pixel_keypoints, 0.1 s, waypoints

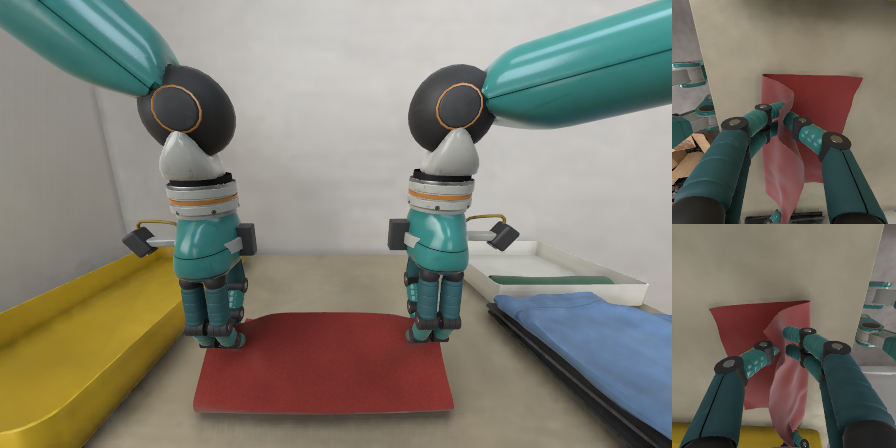R 102 122 289, 0 95 32, 1 32 -95, 0, tips 0 -9 147, 12 7 147, -12 8 148. L -126 127 283, 0 95 32, -1 -32 95, 0, tips 0 7 147, 12 -4 148, -12 -6 148. Base. Head 0 14. Camera 287, 0 -97 -25

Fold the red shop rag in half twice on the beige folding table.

R597509497580636505587658490t500515493i500489495m500487494 L376516495397648498390666498t500486493i500512495m500513494 B524500501 E500502
